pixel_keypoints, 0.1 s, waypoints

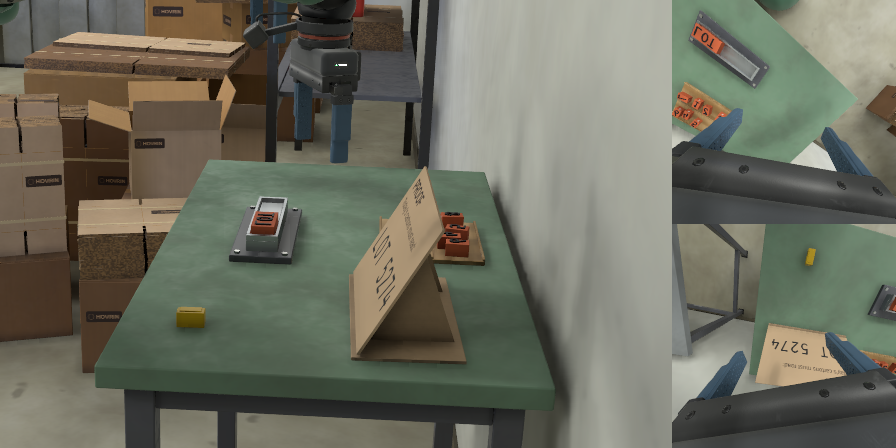R -20 -104 1407, -4 95 32, -39 -31 87, 110. L -122 -344 1996, -4 95 32, -39 -31 87, 110. Camera 625, 4 -95 -32

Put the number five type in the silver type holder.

L433124500423205491440217509
